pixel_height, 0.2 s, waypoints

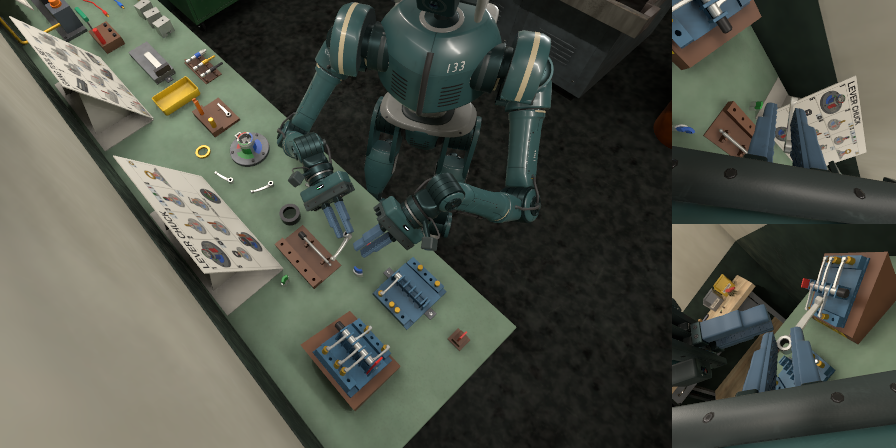R -43 820 383, 37 28 -88, -85 48 -20, 15. L -2 816 338, -81 47 -36, -57 -77 29, 16. Base. Camera 1062, -7 90 44, 100 7 0

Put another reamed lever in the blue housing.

R346236238498500497485 L358249241502498504500 B500500500
